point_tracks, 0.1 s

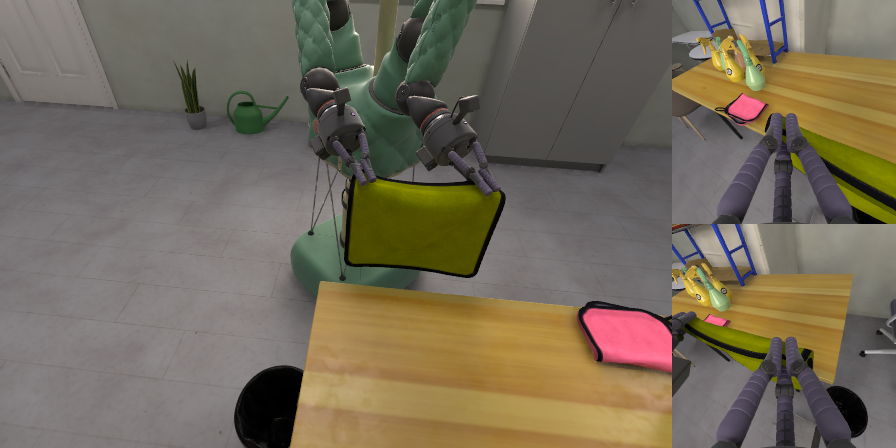R 52 -78 635, 35 82 -45, -82 3 -58, 6. L 258 -59 618, 42 79 -44, -79 8 -60, 6. Camera 1324, 3 -75 -66
0: (340.6, 129.7, 0.689)
1: (370.8, 178.6, 0.643)
2: (359.4, 178.0, 0.628)
10: (448.3, 139.0, 0.671)
11: (483.4, 188.2, 0.610)
12: (491.6, 187.9, 0.625)

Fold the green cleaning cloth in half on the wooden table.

0: (340.5, 129.7, 0.689)
1: (370.7, 178.6, 0.643)
2: (359.4, 178.0, 0.628)
10: (448.3, 139.1, 0.671)
11: (483.5, 188.3, 0.610)
12: (491.7, 187.9, 0.625)
